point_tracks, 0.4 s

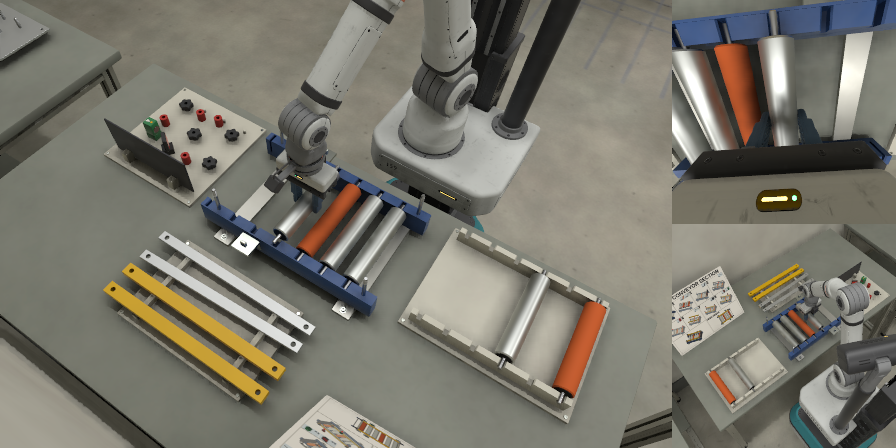R -59 -47 1017, -3 54 84, -84 -47 28, 37. Base. Camera 1722, 2 -54 -84
0: (305.1, 162.8, 0.916)
1: (318.0, 206.7, 1.009)
2: (295.3, 193.9, 1.025)
base: (0.000, 0.000, 0.000)

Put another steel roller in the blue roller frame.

0: (305.6, 165.8, 0.926)
1: (316.4, 208.1, 1.019)
2: (297.9, 197.8, 1.033)
